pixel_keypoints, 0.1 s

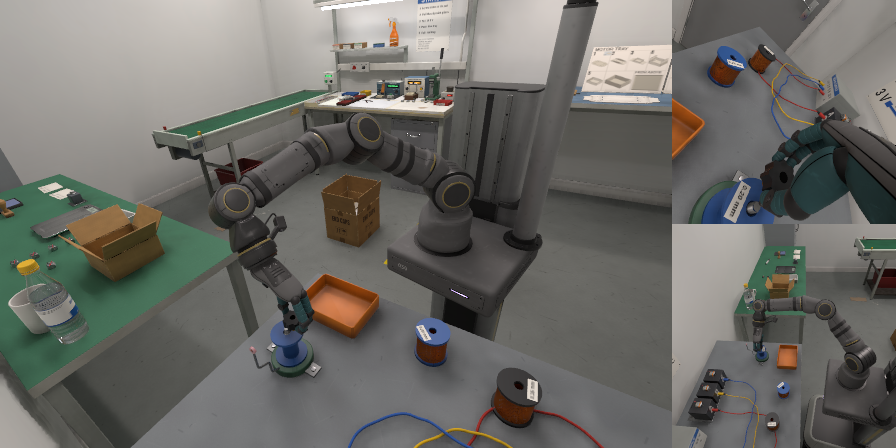R -71 162 571, 8 85 51, 69 33 -65, 28, tips 11 19 104, 20 58 105, 5 60 105. Base. Camera 539, -8 -86 -51

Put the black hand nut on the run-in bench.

R490586499490656492502674506t501519495i498493499m501492498 B500500500
